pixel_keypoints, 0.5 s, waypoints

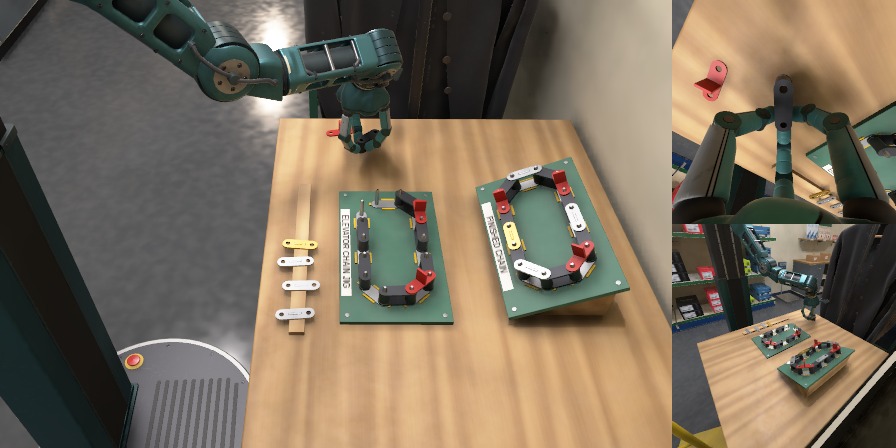R 50 -159 1171, 0 71 71, 27 68 -68, 13, tips 0 -15 151, 13 7 151, -13 7 151. Base. Camera 752, 1 -71 -70

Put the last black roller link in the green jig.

R527295440524373441528382449t500510495i487492492m513493493 B500500500
